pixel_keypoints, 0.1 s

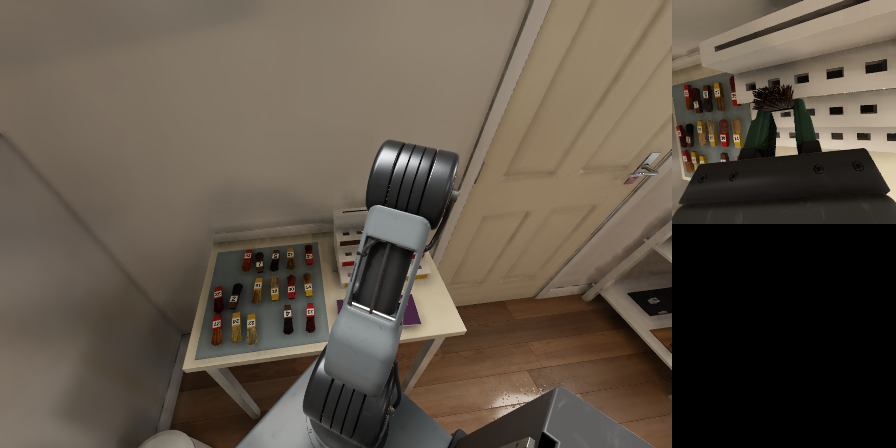R 127 13 844, -32 16 93, 95 6 32, 23. Base. Head -48 44. Camera 783, 0 -72 -70

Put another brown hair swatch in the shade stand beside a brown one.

R574491513552496522561495514 B500500500
